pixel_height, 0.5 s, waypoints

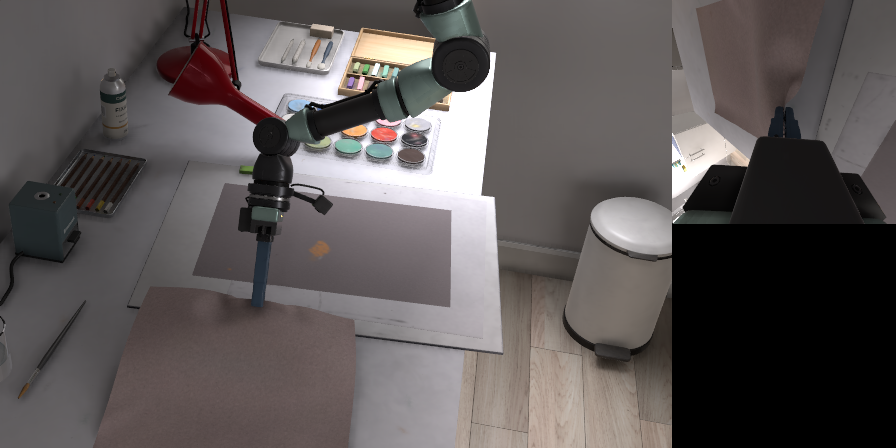R -44 962 1117, -5 82 -57, 9 58 81, 2. Camera 1044, 4 59 81, 100 -8 0

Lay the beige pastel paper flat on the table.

R257320022501500500503
